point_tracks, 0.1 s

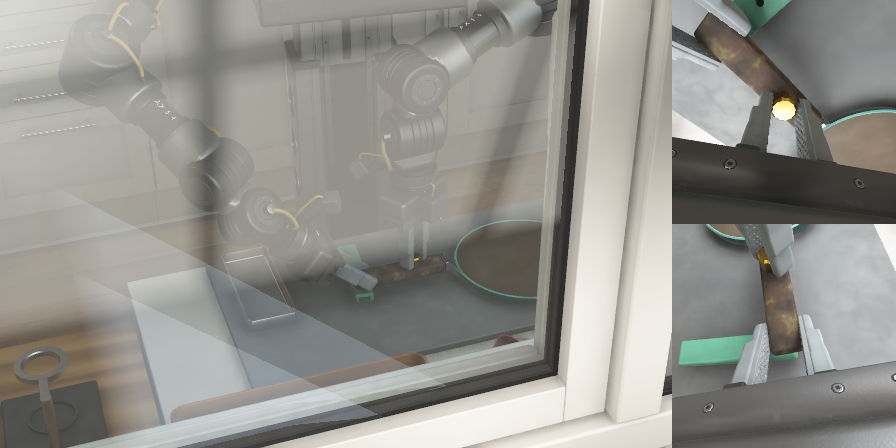R 40 76 1660, 76 40 51, 29 49 -82, 29. L 115 47 1668, 4 85 52, 62 -43 65, 23. Camera 1003, -4 -85 -53
0: (299.7, 242.0, 1.598)
1: (357.1, 265.3, 1.680)
2: (367.5, 282.8, 1.640)
10: (412.0, 184.2, 1.606)
11: (420.5, 247.9, 1.682)
12: (403.9, 260.8, 1.654)

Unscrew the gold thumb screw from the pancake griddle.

0: (299.8, 241.8, 1.598)
1: (360.0, 270.2, 1.669)
2: (364.4, 277.5, 1.652)
10: (411.9, 184.2, 1.606)
11: (419.7, 248.5, 1.681)
12: (404.5, 260.3, 1.656)
